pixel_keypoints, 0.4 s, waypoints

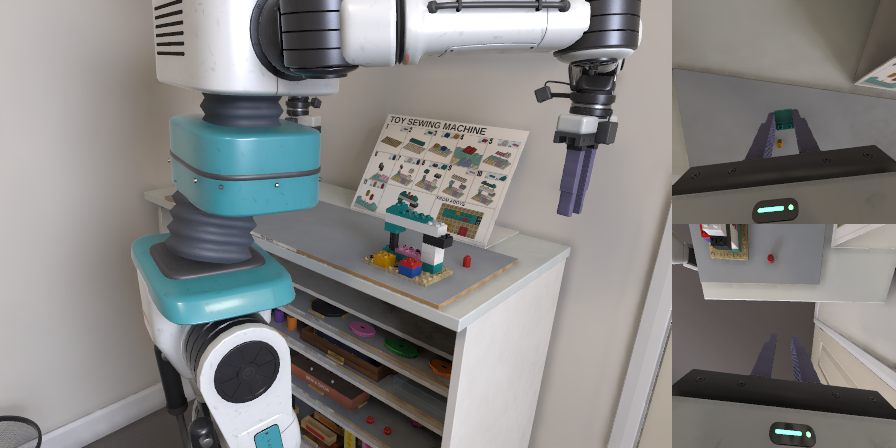R 426 -30 906, -5 95 30, 76 -16 63, 26. L -116 -151 1450, -5 95 31, 89 18 -41, 31. Base. Camera 395, 5 -95 -30

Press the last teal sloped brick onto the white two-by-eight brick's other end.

L489350396489419400485417397 B500500500
